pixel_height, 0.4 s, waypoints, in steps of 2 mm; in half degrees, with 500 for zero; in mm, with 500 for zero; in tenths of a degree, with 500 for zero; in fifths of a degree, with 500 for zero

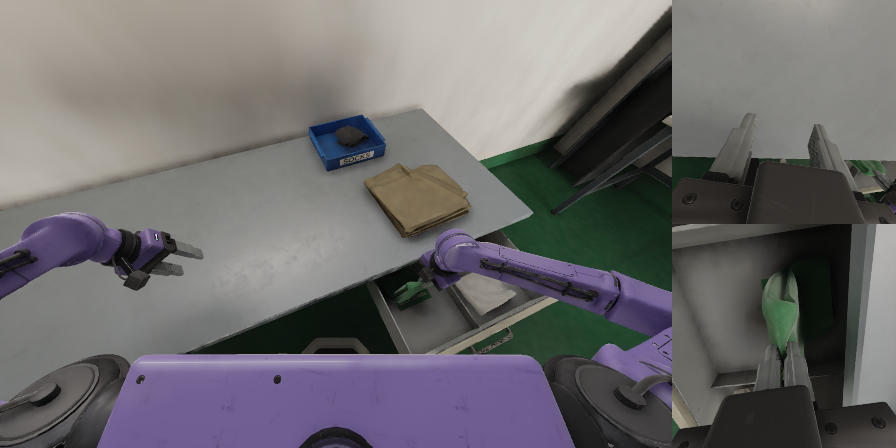R 267 652 217, 0 100 0, -42 0 91, 8. L -363 509 217, 32 93 20, 78 -37 50, 55. Base. Head 0 57. Camera 1454, 0 84 54, 100 0 0

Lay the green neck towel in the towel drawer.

R434315356508500504498 L186261472 B500500500
